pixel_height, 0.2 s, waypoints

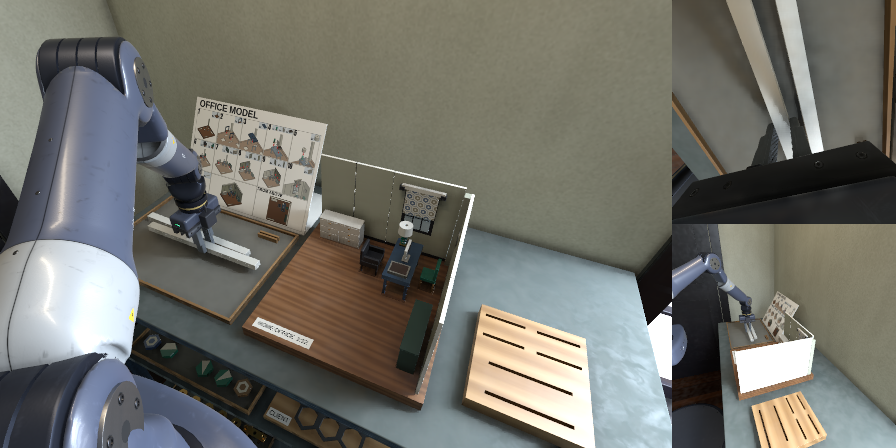R -318 618 644, 0 100 0, 42 0 91, 19. Base. Camera 660, 1 65 76, 100 -1 0

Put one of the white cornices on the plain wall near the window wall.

R202234073500500500492 B500500500
